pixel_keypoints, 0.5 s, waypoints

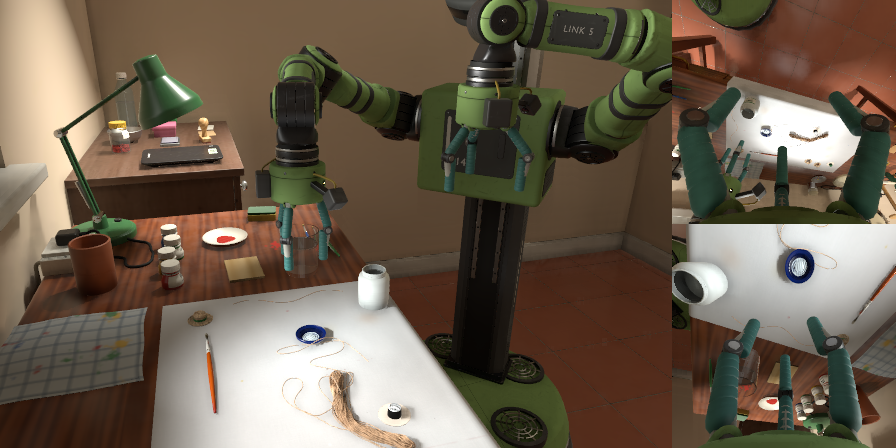R -58 48 819, 0 95 31, -34 29 -89, 62. L 213 -58 780, 0 93 37, 87 18 -47, 102. Camera 1202, 0 -93 -37

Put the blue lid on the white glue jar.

R478475448494578444459604454 L649319500683450500602432500
